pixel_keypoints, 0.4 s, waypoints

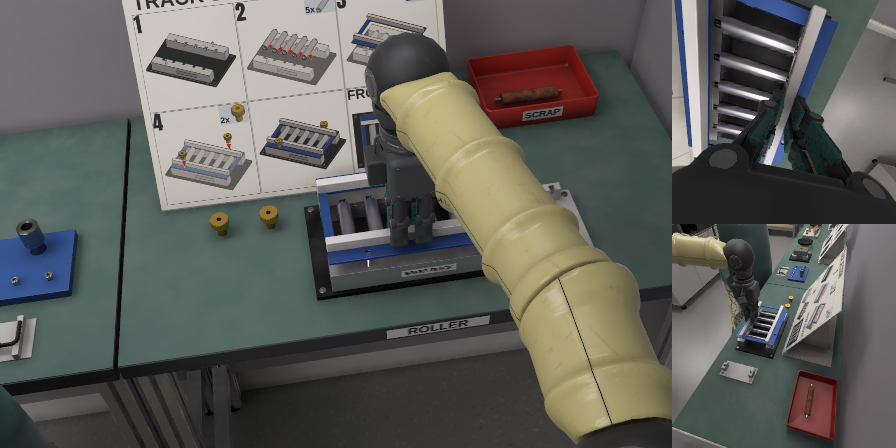R 90 2 1017, 7 67 74, 13 73 -67, 12. Camera 1700, -7 -66 -74

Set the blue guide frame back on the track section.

R571400503570493501573517505
